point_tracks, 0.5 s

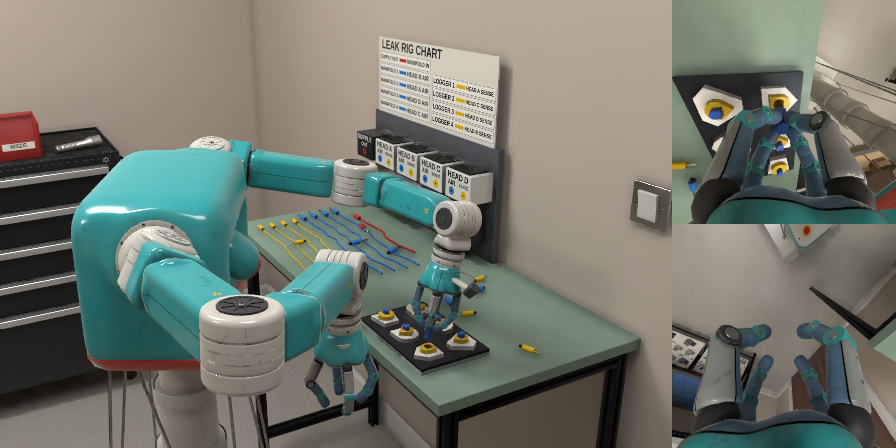R 11 273 1141, 2 94 34, 98 -9 18, 41, tips 0 -28 123, 28 0 123, 0 27 123, -27 0 123. L 182 193 1403, -20 95 24, -28 18 -94, 11, tips 0 10 123, 12 0 122, 0 -14 123, -10 0 123. Base. Camera 752, -2 -94 -35
0: (340.7, 329.0, 1.100)
1: (322.8, 399.5, 1.135)
2: (360.9, 394.4, 1.146)
3: (0.000, -0.028, 0.123)
4: (0.028, 0.000, 0.123)
5: (0.000, 0.027, 0.123)
6: (-0.027, 0.000, 0.123)
10: (444.2, 265.1, 1.374)
11: (427.9, 325.7, 1.389)
12: (430.4, 320.8, 1.418)
13: (0.000, 0.010, 0.123)
14: (0.012, 0.000, 0.122)
15: (0.000, -0.014, 0.123)
16: (-0.010, 0.000, 0.123)
base: (0.000, 0.000, 0.000)

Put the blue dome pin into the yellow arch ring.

0: (340.6, 329.0, 1.099)
1: (322.8, 399.5, 1.135)
2: (360.8, 394.4, 1.146)
4: (0.028, 0.000, 0.124)
10: (443.4, 268.8, 1.377)
11: (427.8, 328.5, 1.397)
12: (429.5, 325.3, 1.415)
13: (0.000, 0.000, 0.117)
14: (-0.003, -0.003, 0.113)
15: (0.001, 0.006, 0.112)
16: (0.004, -0.002, 0.116)
